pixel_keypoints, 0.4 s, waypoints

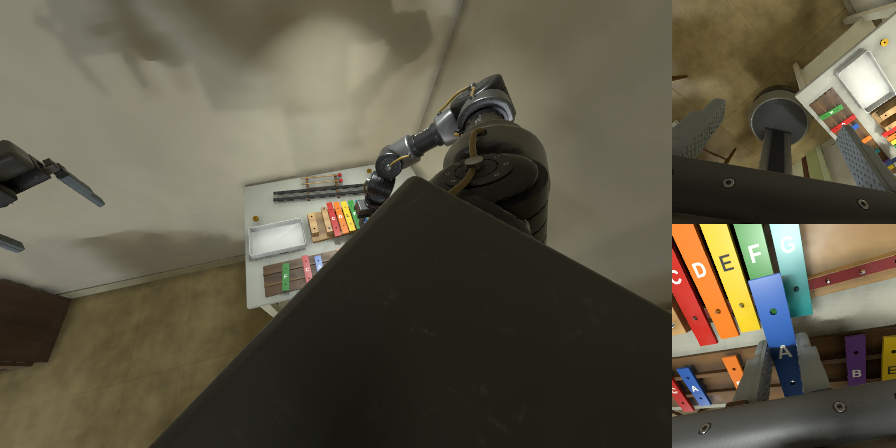R 113 -3 858, -12 56 82, 96 -13 23, 24. L -473 -6 378, 0 54 84, 66 -63 41, 110. Base. Head -49 57. Camera 819, 0 -54 -84

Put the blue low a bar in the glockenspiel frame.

R542447545530478541535477536 L130414500 E501500
